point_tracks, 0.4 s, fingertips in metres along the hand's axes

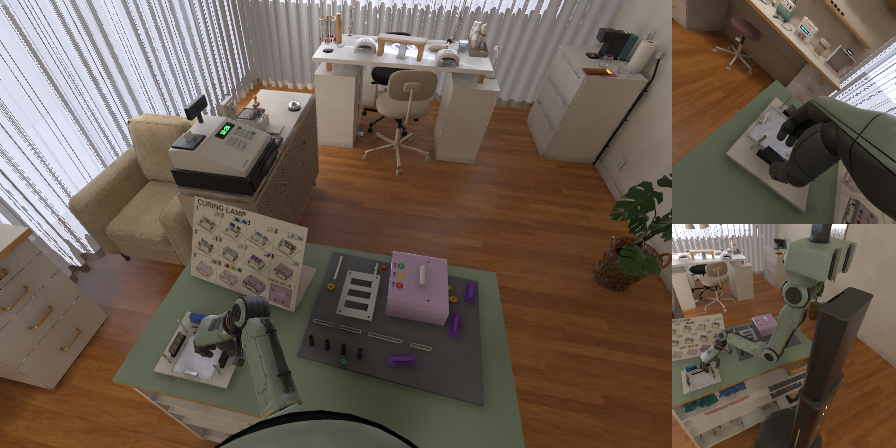R -325 359 919, -2 67 74, -99 -10 6, 40, tips 19 26 149, 31 85 150, 8 86 150, -13 49 80. Base. Camera 990, 0 -70 -72
0: (208.6, 332.0, 0.831)
1: (230.2, 351.4, 0.917)
2: (209.6, 348.7, 0.921)
3 thumb: (0.019, 0.026, 0.149)
4 index: (0.031, 0.085, 0.150)
5 middle: (0.008, 0.086, 0.150)
6 ring: (-0.013, 0.049, 0.080)
base: (0.000, 0.000, 0.000)

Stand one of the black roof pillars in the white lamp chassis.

0: (231.3, 320.9, 0.816)
1: (250.9, 341.6, 0.903)
2: (229.5, 339.8, 0.905)
6 ring: (-0.014, 0.049, 0.079)
